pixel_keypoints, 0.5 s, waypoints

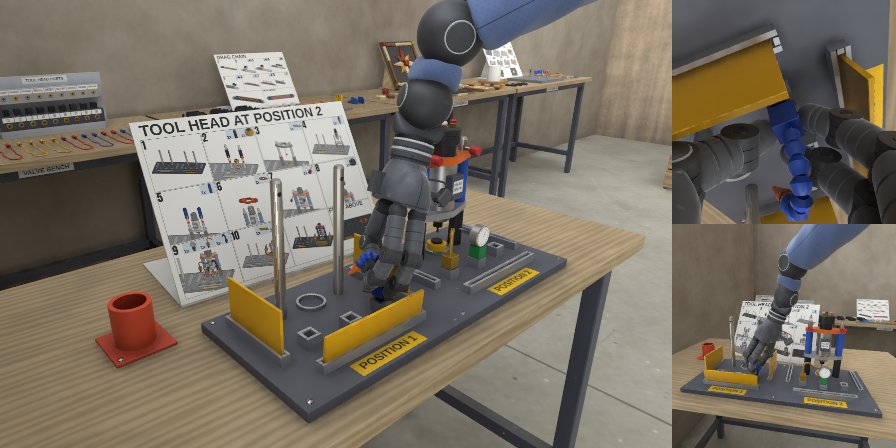R 59 82 754, -25 96 7, 34 16 -93, 7, tips 0 -16 176, 15 19 178, -15 8 175. Base. Camera 1213, 0 -93 -36

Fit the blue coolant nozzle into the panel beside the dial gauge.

R579400468553522463559526471t500507497i500488496m500500500 B500500500
